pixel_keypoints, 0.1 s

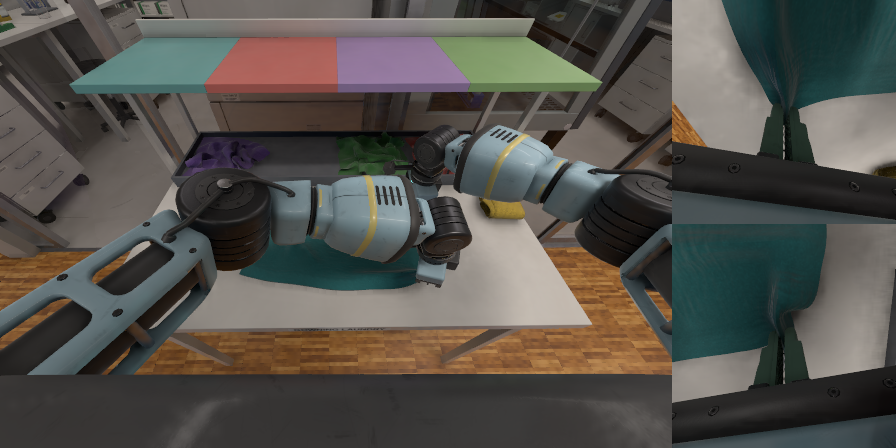R 208 -43 672, -1 56 83, 0 -83 56, 4. L 210 110 551, 21 51 83, 32 -84 44, 4. Base. Head 0 52. Camera 1333, 0 -62 -78

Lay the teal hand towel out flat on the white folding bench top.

R585429506573480507572473500 L596538504589565500589576506 B500500500 E500500
